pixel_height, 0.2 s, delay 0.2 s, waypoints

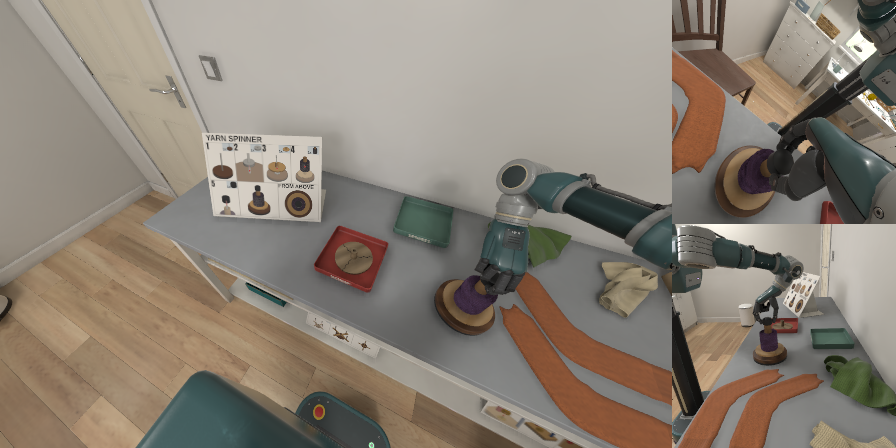R 353 461 246, 4 100 -2, -32 -1 -95, 34, tips 15 22 124, 24 70 125, 6 70 125, -10 40 66, -22 39 60. Base. Camera 633, 0 75 67, 100 0 0

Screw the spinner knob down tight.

R490279166501576500480t503534489i498485496m499484494r500500495l502501495 B500500500
